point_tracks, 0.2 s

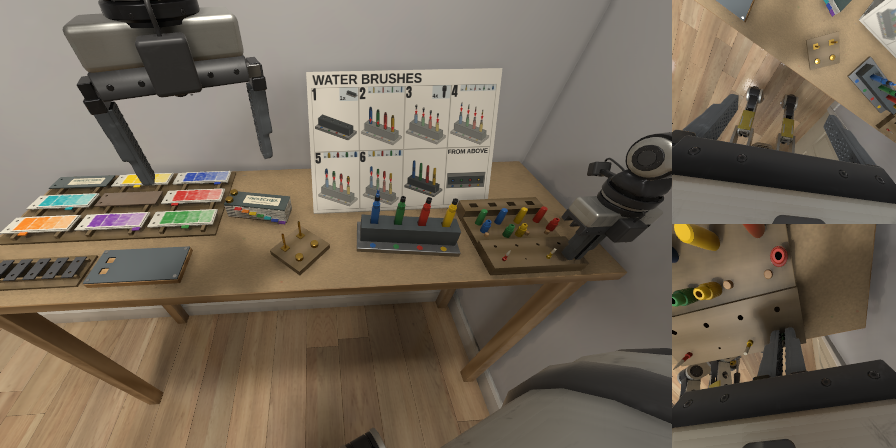R 454 53 528, 0 71 71, 100 -4 5, 6. L -135 -71 291, 0 71 71, 91 -29 29, 110. Camera 448, 0 -71 -71
0: (619.0, 203.2, 0.443)
1: (566.8, 251.4, 0.527)
2: (579.7, 250.7, 0.528)
10: (154.7, 14.6, 0.207)
11: (267.8, 143.2, 0.310)
12: (138.0, 170.5, 0.273)

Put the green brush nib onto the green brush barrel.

0: (623.9, 197.5, 0.434)
1: (571.5, 247.2, 0.519)
2: (581.7, 246.7, 0.520)
10: (155.0, 14.6, 0.207)
11: (268.0, 143.2, 0.310)
12: (138.3, 170.5, 0.273)
